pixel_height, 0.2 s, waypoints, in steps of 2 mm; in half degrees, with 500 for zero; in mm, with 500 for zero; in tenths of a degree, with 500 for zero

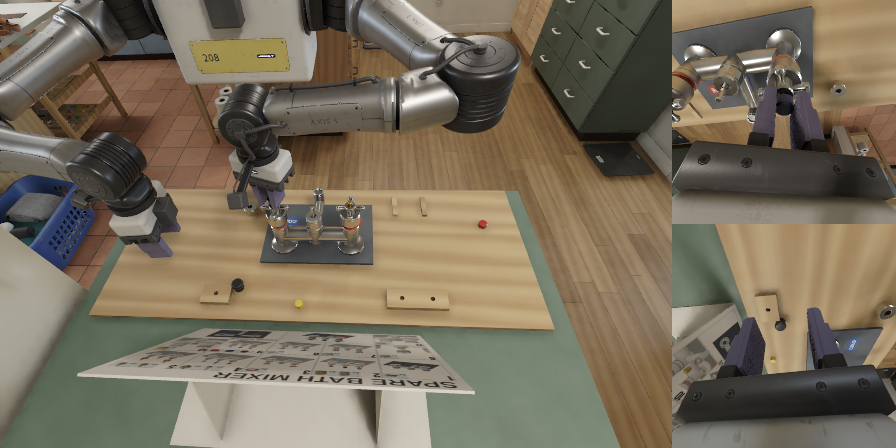R -337 475 356, 0 100 0, -4 0 100, 46. L -146 458 438, 0 100 0, -92 0 38, 18. Base. Camera 1485, -4 78 62, 100 5 0

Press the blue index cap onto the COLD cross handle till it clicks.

R163238505 L270195513500500500492 B500500500
